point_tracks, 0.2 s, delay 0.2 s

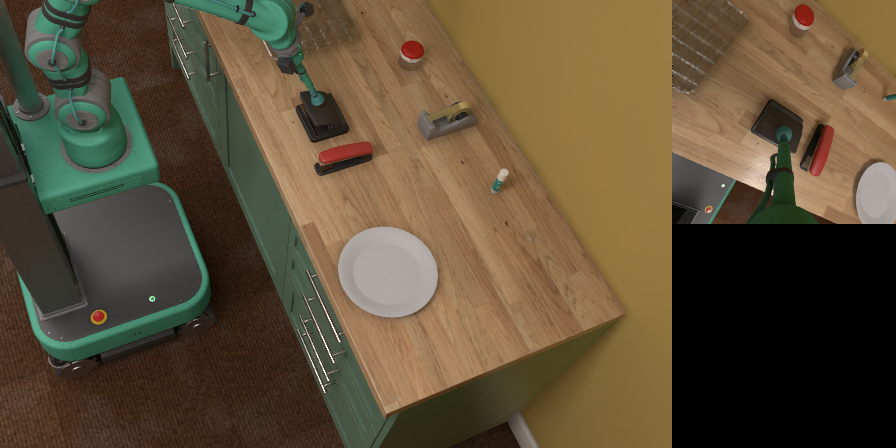R -44 -301 1875, 29 43 85, 87 24 -42, 40. Camera 2485, 10 -49 -87
0: (300.4, 69.2, 1.773)
1: (306.3, 97.0, 1.888)
2: (327.6, 101.2, 1.862)

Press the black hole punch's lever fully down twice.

0: (300.5, 83.4, 1.815)
1: (306.3, 109.8, 1.930)
2: (327.2, 114.0, 1.904)
